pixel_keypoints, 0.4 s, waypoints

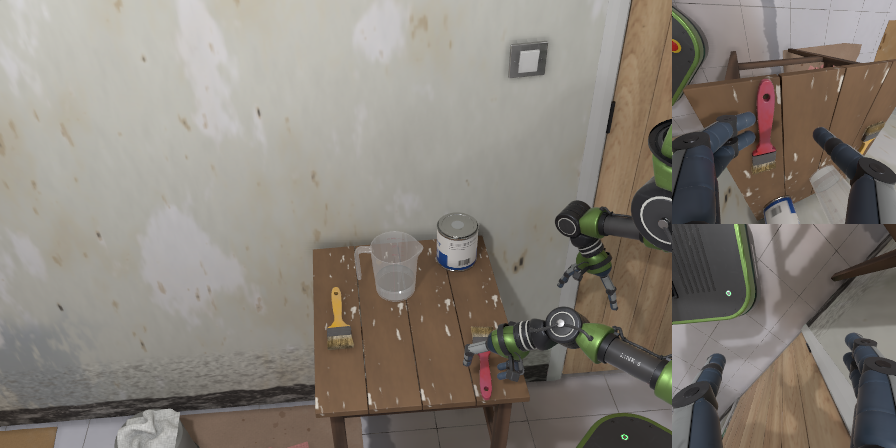R 677 185 1911, 9 76 64, -73 -39 56, 126, tips 0 -75 146, 12 74 147, -12 74 147. L 328 310 1556, -27 57 78, -95 -27 -13, 63, tips 0 41 145, 12 -39 146, -12 -39 147. Camera 2058, -9 -76 -64

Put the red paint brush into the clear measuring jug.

R755552500 L667675509632712508664722503t500495500i500505500m500505500
